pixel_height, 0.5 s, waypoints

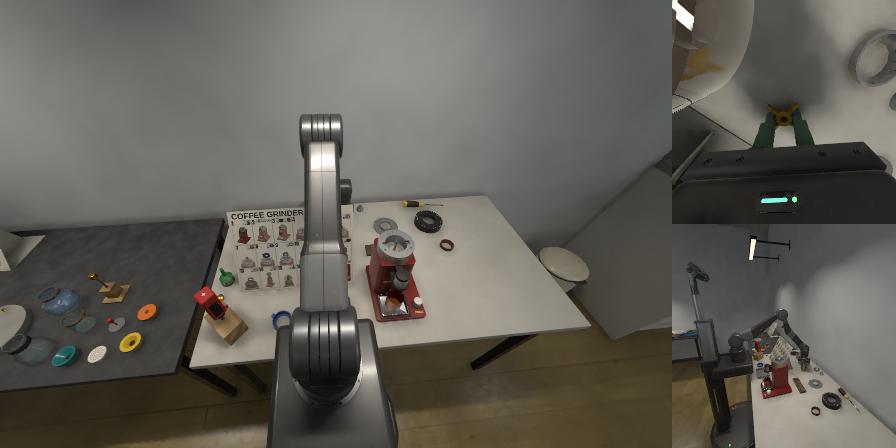R 26 801 731, 0 100 0, 60 0 80, 24. Base. Camera 817, 0 73 69, 100 0 0

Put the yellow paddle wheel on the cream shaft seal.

R341217079500500500497 B500500500
